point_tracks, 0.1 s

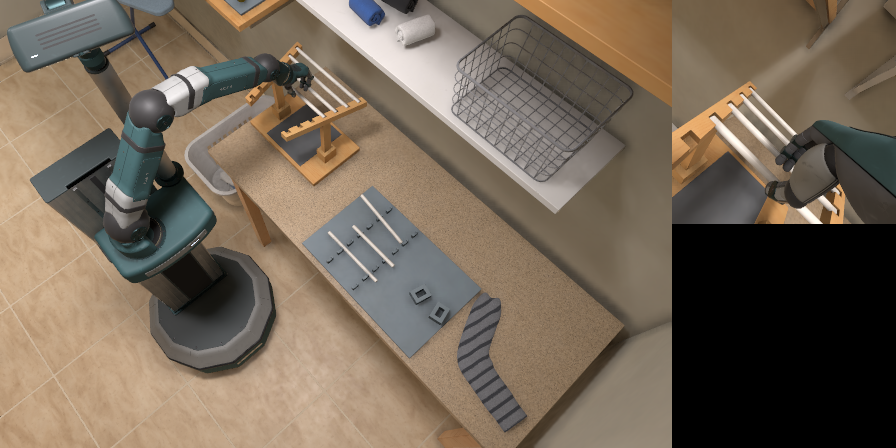R -120 -426 1583, 2 40 92, 70 -66 28, 25, tips 15 27 125, 21 67 125, 5 68 126. Base. Camera 1531, -3 -41 -91
0: (293.8, 62.4, 1.473)
1: (292.1, 92.9, 1.577)
2: (302.4, 84.6, 1.589)
3: (0.015, 0.027, 0.125)
4: (0.021, 0.067, 0.125)
5: (0.005, 0.068, 0.126)
base: (0.000, 0.000, 0.000)

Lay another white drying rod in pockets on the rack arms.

0: (293.5, 59.5, 1.463)
1: (291.8, 90.4, 1.566)
2: (302.0, 82.1, 1.579)
3: (0.015, 0.026, 0.125)
5: (0.005, 0.067, 0.126)
